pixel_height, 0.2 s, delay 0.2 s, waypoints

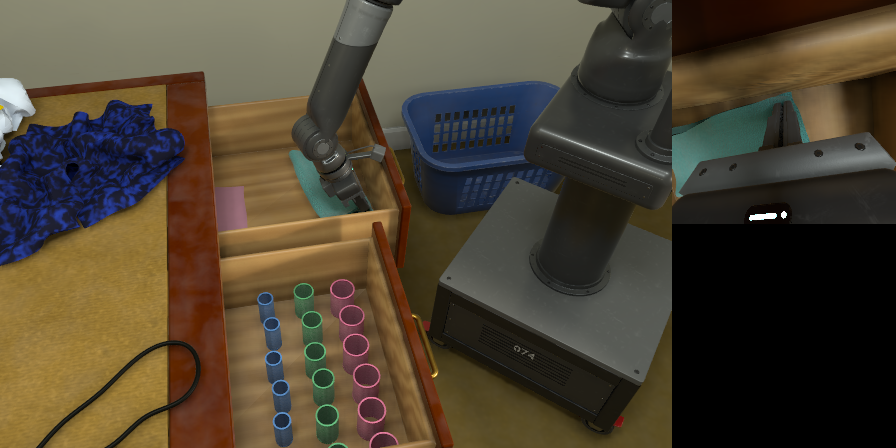R 57 946 949, 43 90 12, 26 0 -97, 3. Camera 977, 0 73 69, 100 0 0

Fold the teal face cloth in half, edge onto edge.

R363202034500500500524
